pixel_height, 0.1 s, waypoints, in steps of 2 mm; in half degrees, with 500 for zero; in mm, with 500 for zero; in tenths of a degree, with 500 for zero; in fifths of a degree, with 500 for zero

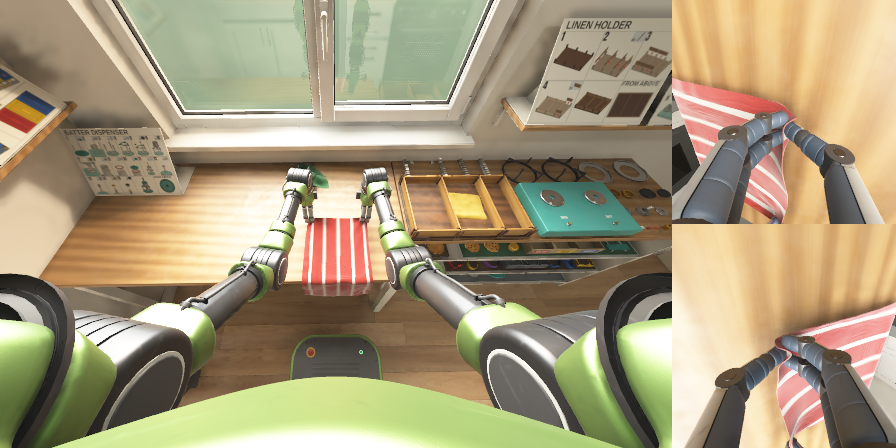R 120 816 532, -6 93 -36, 2 -36 -93, 0, tips 0 -5 146, 12 6 147, -12 5 147. L -110 816 530, 6 93 -36, 2 36 93, 0, tips 0 6 146, 12 -4 147, -12 -3 148. Base. Head 0 58. Camera 1636, 0 85 53, 100 0 0

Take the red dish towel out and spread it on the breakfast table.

R363218410t500531479i500474485m500476486 L310218410501500500500t500488494i500510496m500511495 B559498500 E501500
